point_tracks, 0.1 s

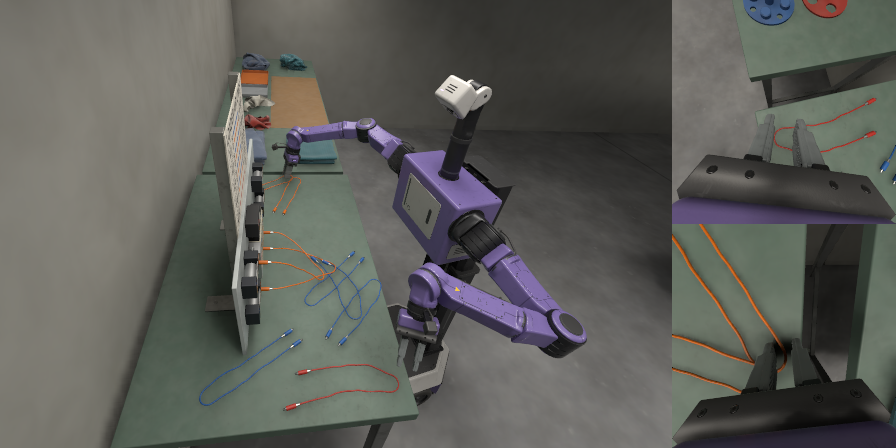R -251 -252 1747, -30 78 54, -32 -62 71, 24. L 177 341 853, -21 97 14, -96 -23 15, 28. Base. Camera 954, 8 -77 -64
0: (291.0, 152.1, 1.682)
1: (286.4, 175.6, 1.732)
2: (284.4, 171.1, 1.763)
10: (418.4, 315.8, 0.837)
11: (397.1, 358.3, 0.857)
12: (416.4, 363.9, 0.850)
base: (0.000, 0.000, 0.000)

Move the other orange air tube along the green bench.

0: (290.8, 152.4, 1.684)
1: (285.8, 174.8, 1.740)
2: (284.7, 172.3, 1.757)
10: (418.2, 315.8, 0.837)
11: (397.0, 358.3, 0.857)
12: (416.3, 363.9, 0.850)
